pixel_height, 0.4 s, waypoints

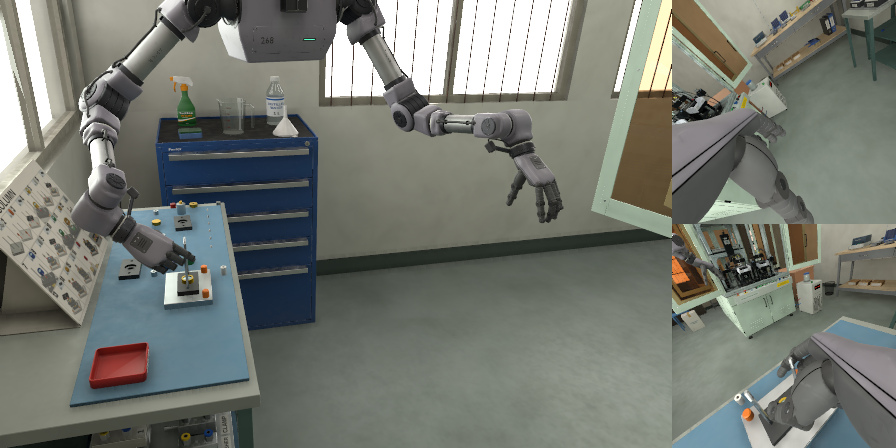R -348 596 1113, 38 70 60, 78 10 -62, 20, tips 15 22 124, 23 71 125, 5 44 74, -11 40 66, -27 38 59. L 503 505 1246, 0 100 0, -49 0 87, 96, tips 15 12 123, 26 -105 124, 5 -106 125, -16 -106 122, -40 -102 103. Base. Camera 703, 1 41 91, 100 -3 0

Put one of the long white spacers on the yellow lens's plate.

R191230165491504506501t500500500i500500500m500500500r500500499l500500500 L526208198500500500500 B500500500
